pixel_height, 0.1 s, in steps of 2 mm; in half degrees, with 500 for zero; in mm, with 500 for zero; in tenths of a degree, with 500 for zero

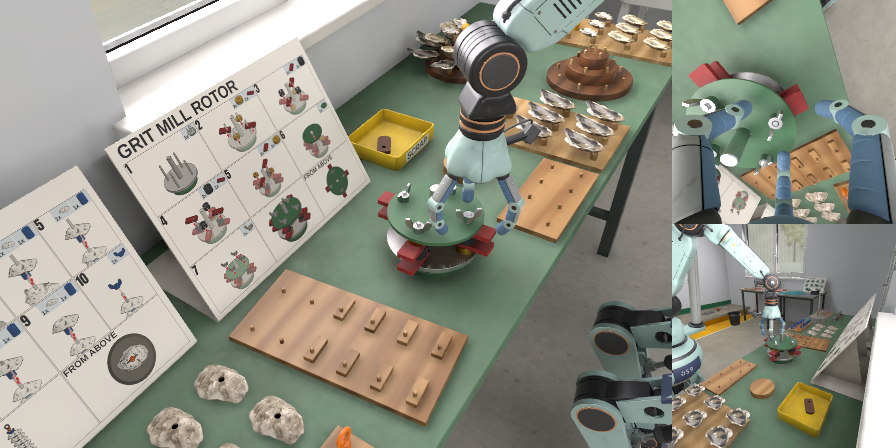R 169 588 702, 0 100 0, -7 0 -100, 82, tips 0 -49 147, 42 24 147, -43 24 146. Base. Camera 1441, -4 65 76, 100 6 0

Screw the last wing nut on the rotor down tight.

R471218429500500500501t500500500i500500500m500500500 B500500500
